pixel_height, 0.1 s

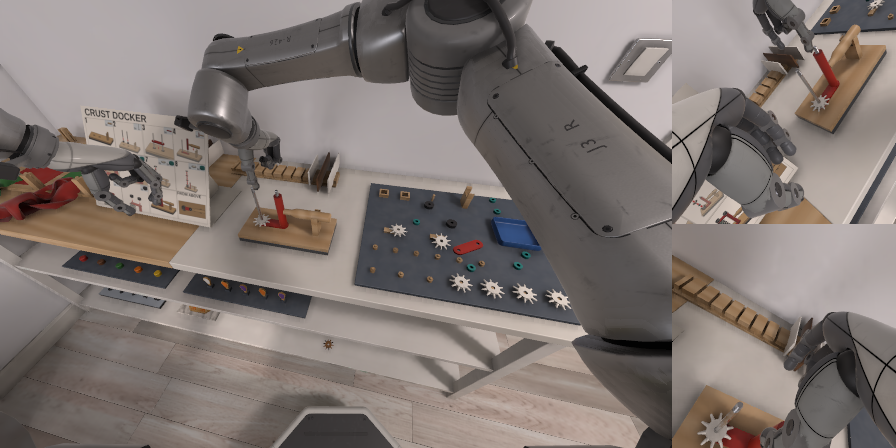R -181 342 504, -7 100 4, 28 -2 96, 45, tips 12 9 132, 17 93 134, 6 47 80, -11 43 71. L -401 327 376, 0 100 0, -63 0 -78, 30, tips 15 -28 135, 26 -74 136, 7 -74 135, -11 -44 71. Base. Head 0 46. Camera 531, 0 72 70, 100 0 0

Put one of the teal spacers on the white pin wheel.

R283175183499500499495t500504500i500496500m500500499r500501500 L141202204500500500499t500500500r500500500 B500500500 E500500
